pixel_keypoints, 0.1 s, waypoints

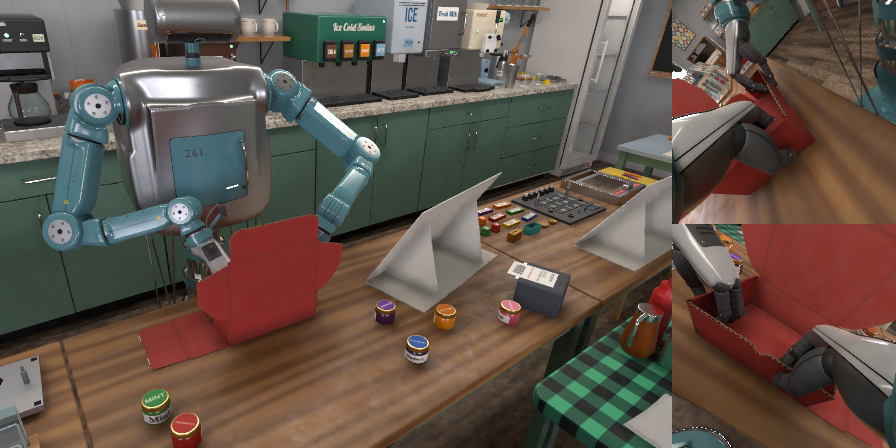R -261 159 1160, 13 77 63, 57 46 -68, 0, tips 14 39 123, 20 51 125, 3 52 124. L -110 156 1220, -4 90 43, 85 -20 49, 4, tips 16 -40 122, 21 -59 123, 4 -60 122. Base. Camera 706, 4 -90 -44

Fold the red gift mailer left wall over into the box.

R381544503394592503397598503t504527487i499481492m500496498 L456527498462585500450590497t500501499i500497500m500497500 B500500500
